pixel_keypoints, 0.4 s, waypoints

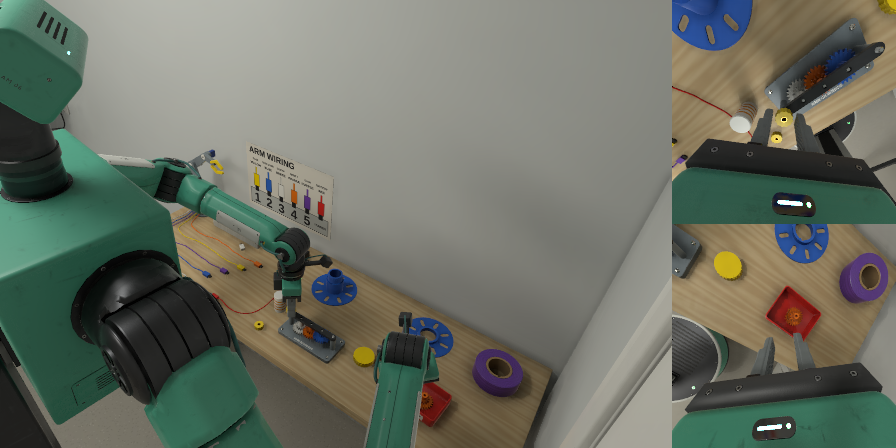R 159 342 968, 17 54 82, 98 -21 -7, 29. L -120 222 1211, -6 81 58, 10 58 -81, 33. Base. Camera 970, 5 -81 -59

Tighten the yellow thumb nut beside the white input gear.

R570713500 L455572500463628511446616490 B500500500
